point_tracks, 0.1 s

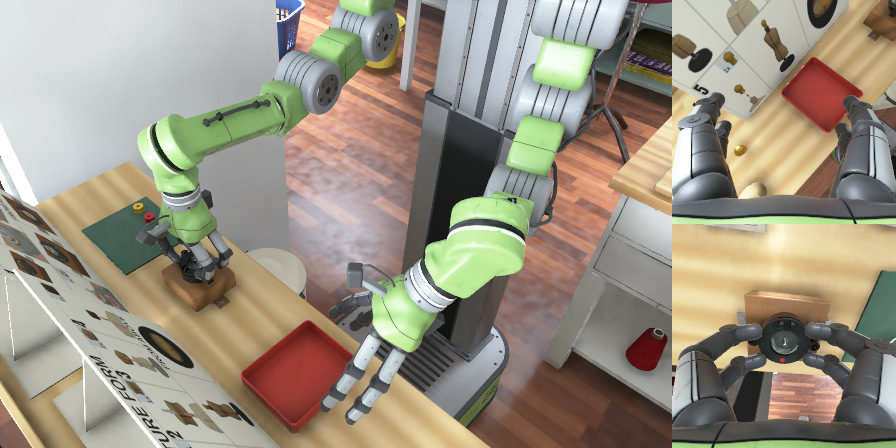R -247 71 982, -3 73 68, -80 -42 42, 42, tips 19 -29 131, 18 29 131, -18 29 131, -18 -28 131. L 11 174 715, -60 64 49, 5 -58 81, 126, tips 18 74 147, 18 -74 147, -18 -74 147, -18 74 147. Base. Camera 781, 1 -73 -68
0: (184.8, 212.5, 0.900)
1: (207.8, 271.1, 0.969)
2: (183.4, 255.3, 0.995)
3: (0.019, -0.029, 0.131)
4: (0.018, 0.029, 0.131)
5: (-0.018, 0.029, 0.131)
6: (-0.018, -0.028, 0.131)
10: (404.8, 305.7, 0.656)
11: (345.8, 317.4, 0.774)
12: (341.1, 406.0, 0.655)
13: (0.018, 0.074, 0.147)
14: (0.018, -0.074, 0.147)
15: (-0.018, -0.074, 0.147)
16: (-0.018, 0.074, 0.147)
base: (0.000, 0.000, 0.000)

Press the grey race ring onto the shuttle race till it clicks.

0: (185.3, 214.6, 0.904)
1: (205.1, 270.9, 0.975)
2: (186.7, 259.1, 0.995)
3: (0.018, -0.021, 0.128)
4: (0.018, 0.018, 0.127)
5: (-0.018, 0.019, 0.127)
6: (-0.018, -0.019, 0.127)
10: (404.7, 305.6, 0.656)
11: (345.7, 317.4, 0.774)
12: (341.0, 405.9, 0.655)
